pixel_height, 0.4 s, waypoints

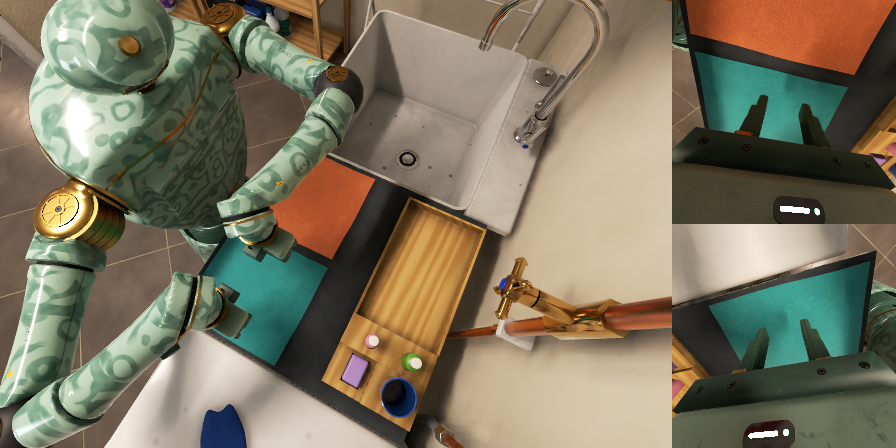R -228 679 59, -2 100 -1, -88 -2 48, 45. L -149 673 194, 0 100 0, 88 0 -47, 45. Base. Camera 745, -3 94 35, 100 3 0

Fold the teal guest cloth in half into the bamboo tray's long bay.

R231315066500500500500 L274249072500500500500 B496500500
